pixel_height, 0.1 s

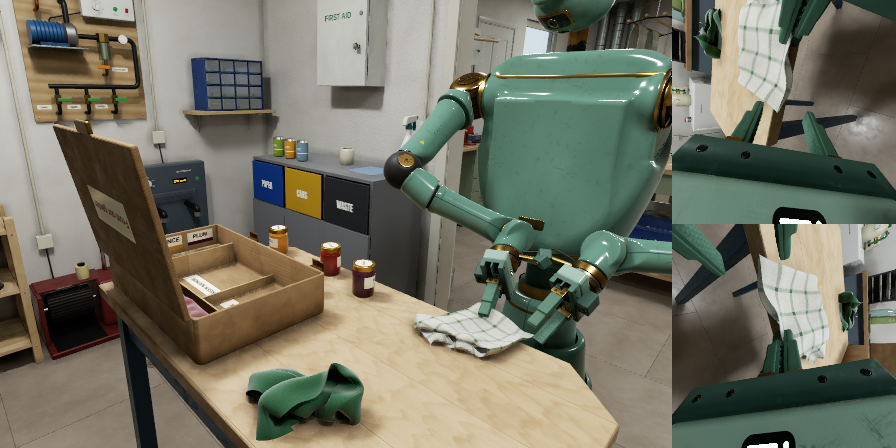R 305 422 771, -46 55 -70, -41 -83 -38, 2. L 386 423 712, -71 61 -35, 46 78 42, 56. Base. Camera 438, 0 30 95, 100 -1 0

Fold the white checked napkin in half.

R484311016500500500498 L533329008496501506500 B500500500
